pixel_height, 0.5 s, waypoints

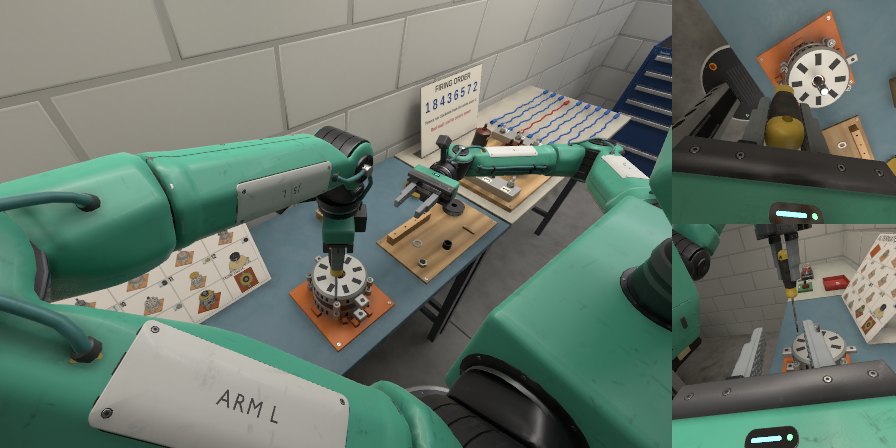R 166 462 514, -67 5 -74, -74 0 67, 42. L 6 446 361, 0 100 0, 0 0 100, 31. Base. Camera 700, 1 71 70, 100 -1 0

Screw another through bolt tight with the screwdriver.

R408206238500500500500 L337258244500500500469 B500500500
